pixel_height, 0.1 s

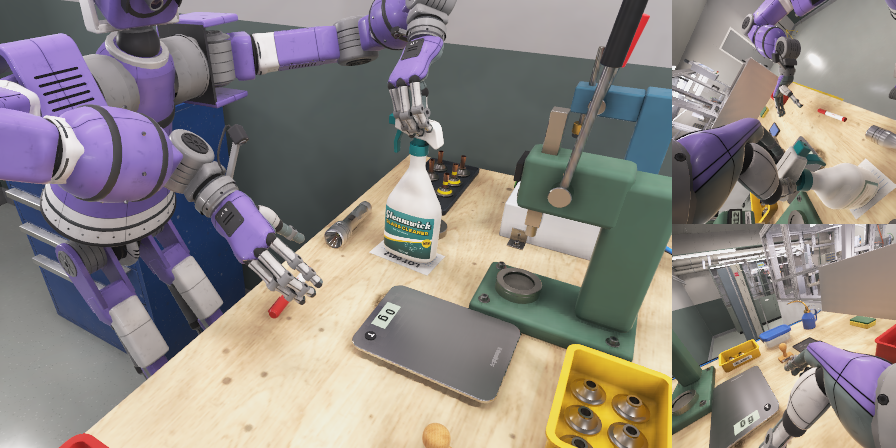R -45 411 574, 71 68 17, 23 0 -97, 96, tips 15 -13 123, 21 104 125, 4 106 125, -12 107 122. L 138 291 789, 27 94 -22, 62 0 78, 17, tips 15 -30 124, 20 -63 125, 4 -62 126, -13 -61 122. Camera 555, 0 52 85, 100 0 0

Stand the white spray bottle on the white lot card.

R303258145t500500500i500501500m500500500r500500500 L417124266500500500485t499460480i500527488m501513494r502507497
